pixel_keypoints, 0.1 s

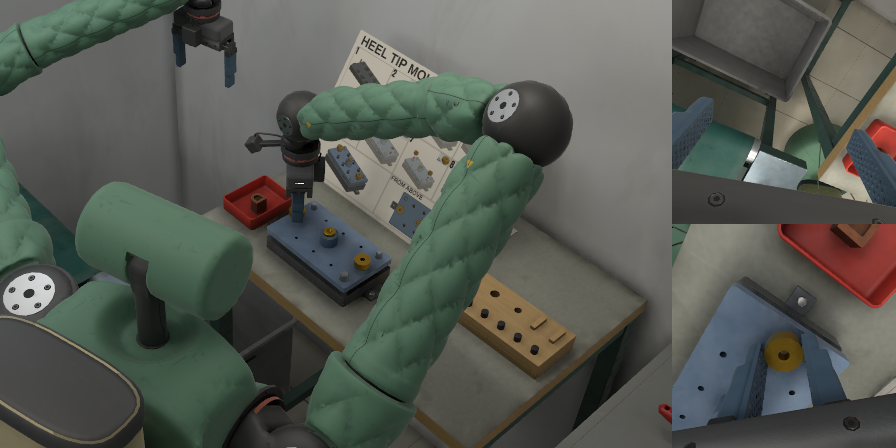R -71 -28 1855, -7 75 66, -3 -66 75, 29. L -257 -303 1980, -6 74 67, 84 39 -37, 110. Camera 1283, 6 -75 -66

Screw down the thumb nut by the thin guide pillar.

R463398500457486501465465498 L367189500
